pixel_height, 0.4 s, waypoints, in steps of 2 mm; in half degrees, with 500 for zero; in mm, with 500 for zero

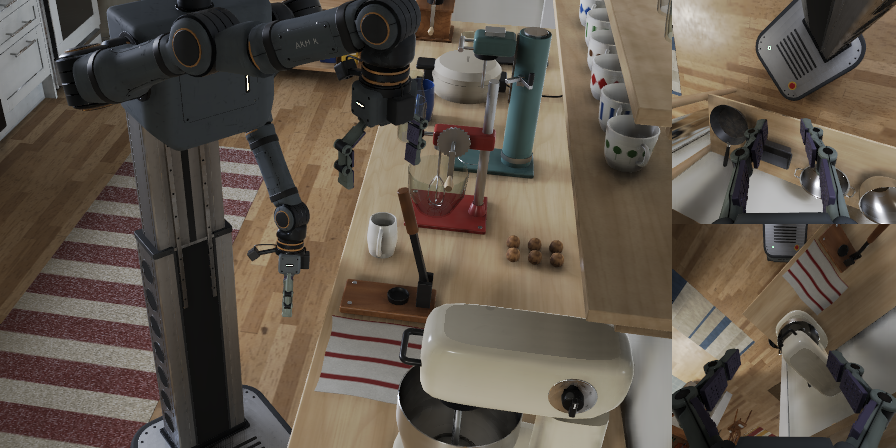R 71 620 1013, 0 100 0, 82 0 57, 106. L -99 1316 1540, -5 97 -25, -5 25 97, 44. Camera 2078, 1 57 82, 100 -1 0

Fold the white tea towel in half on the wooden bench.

R379173729500500500500 L285294427487456527500
